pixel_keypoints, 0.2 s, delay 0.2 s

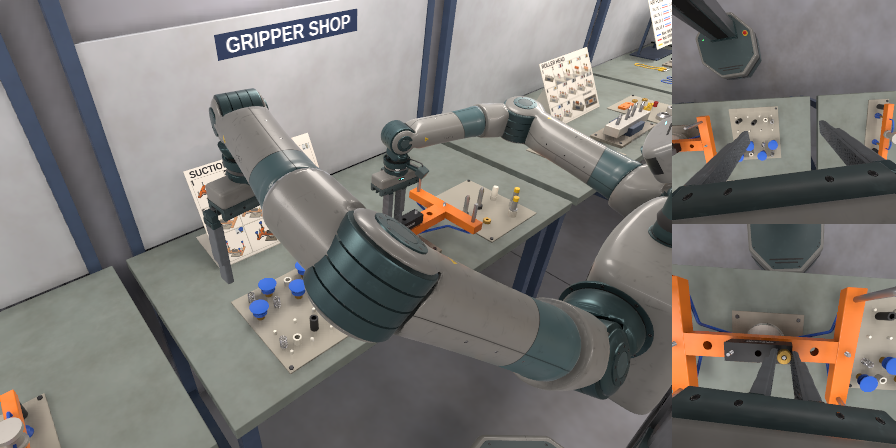R 160 -7 1271, 2 81 59, -83 34 -44, 25. L -132 56 791, 2 80 59, -73 42 -55, 128. Base. Camera 887, -2 -81 -59

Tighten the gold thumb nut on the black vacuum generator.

R558441500559496489552494510 L416461500 B500500500
